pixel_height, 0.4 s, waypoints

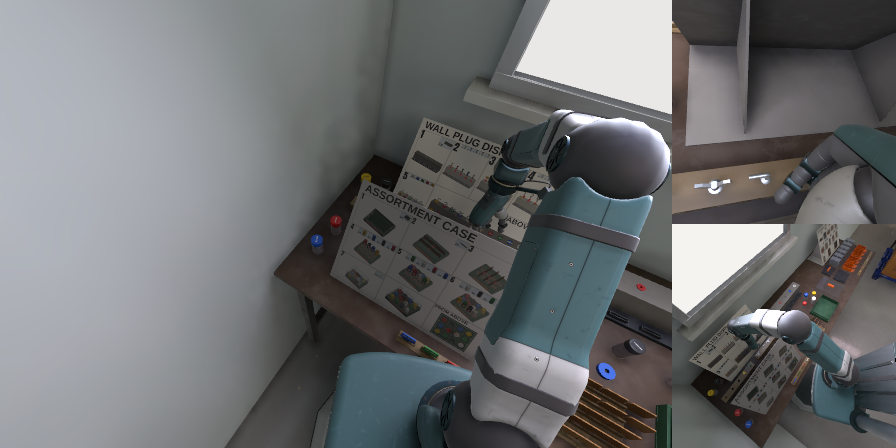R 417 669 444, 51 85 -10, -84 48 -25, 17, tips 15 24 125, 15 70 125, 7 43 74. Base. Camera 789, 0 82 58, 100 0 0

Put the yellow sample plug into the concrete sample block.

R458223112487447517501t500500500i500500500m500500500 B500500500
